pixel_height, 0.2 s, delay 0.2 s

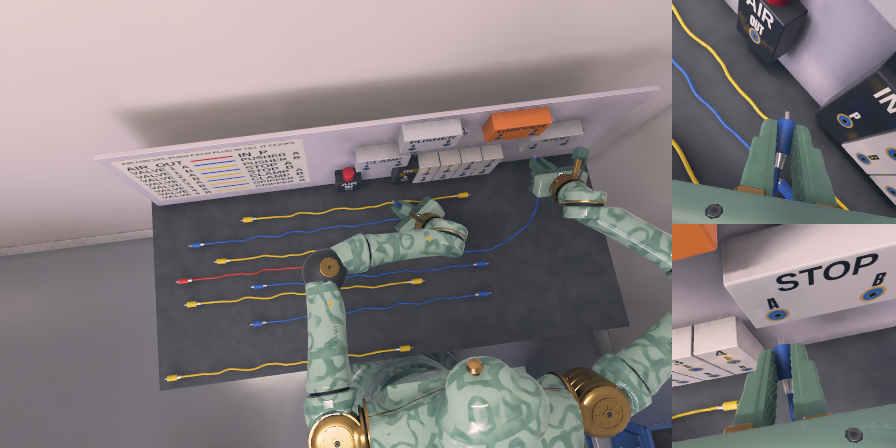R 494 1088 406, -10 71 70, 99 0 14, 13. L 162 1168 318, -40 73 55, 72 -13 68, 13. Base. Camera 1305, 0 97 23, 100 0 0

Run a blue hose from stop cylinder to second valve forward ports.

R537163217500500500487 L425197135506536494487 B500500500
